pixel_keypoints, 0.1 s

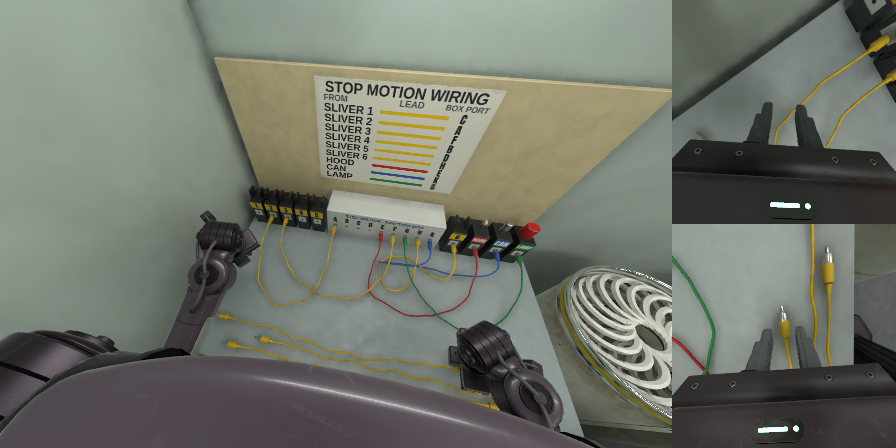R 312 348 542, 25 65 72, -23 76 -60, 27. L -273 93 653, -19 31 93, 78 -53 33, 27. Base. Head 10 52. Camera 679, 0 -62 -79

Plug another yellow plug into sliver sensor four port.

R637697500 L392547481409552482394569477 B500500500
